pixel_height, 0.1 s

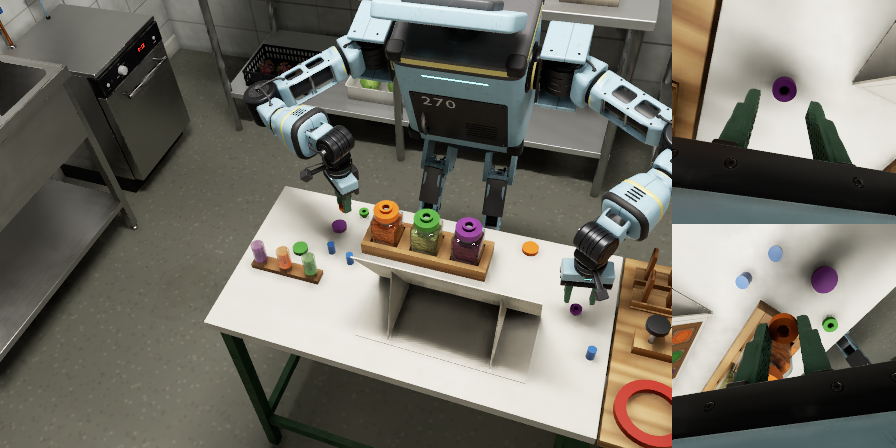R -117 1247 1183, 0 100 0, -45 0 89, 27. L 436 1344 909, 0 100 0, -98 0 19, 46. Base. Camera 1410, -8 74 66, 99 11 0

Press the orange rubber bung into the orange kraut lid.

R365195191500500500490 L578297066500500500500 B500500500
